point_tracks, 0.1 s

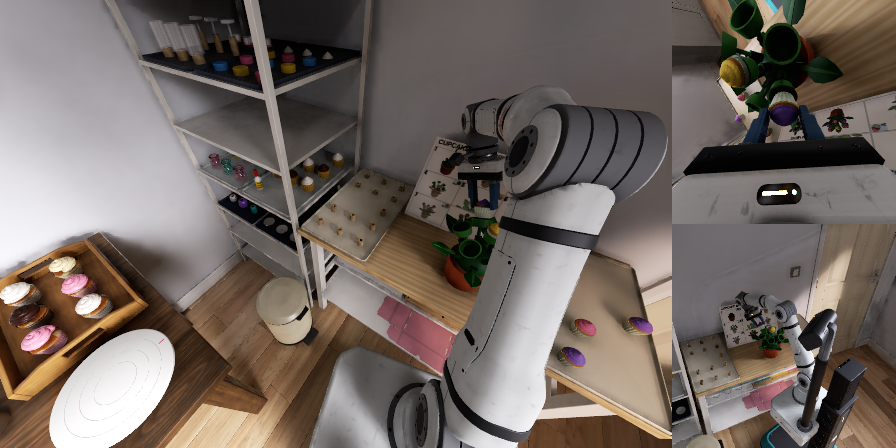R 408 -56 618, 24 92 32, -43 -19 88, 43. Base. Camera 641, 0 -68 -74
0: (481.2, 159.1, 0.580)
1: (494.8, 204.2, 0.590)
2: (471.7, 201.6, 0.646)
base: (0.000, 0.000, 0.000)

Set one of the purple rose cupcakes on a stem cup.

0: (480.2, 162.2, 0.580)
1: (492.4, 206.9, 0.595)
2: (473.0, 204.6, 0.641)
